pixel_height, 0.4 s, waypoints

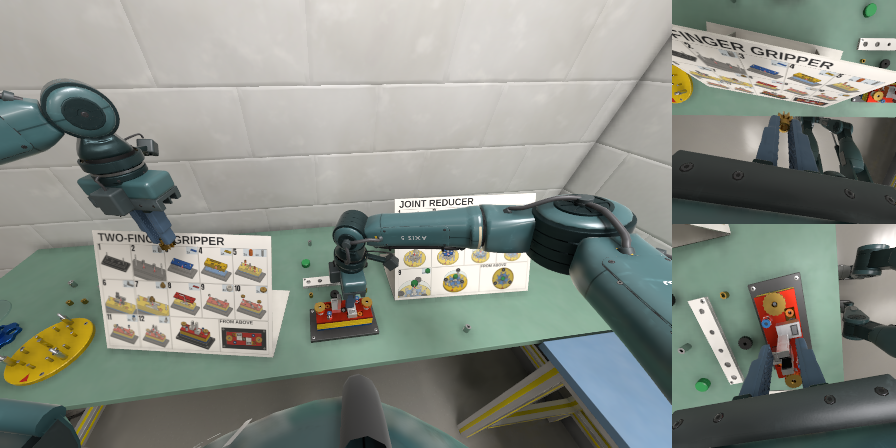R 30 475 321, 0 100 0, 13 0 -99, 29. L -316 268 306, 0 100 0, 100 0 -9, 12. Base. Head 5 38. Camera 597, 0 62 79, 100 0 0

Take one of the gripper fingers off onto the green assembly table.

R347296119500500500471 L161235329500500500488 B500500500
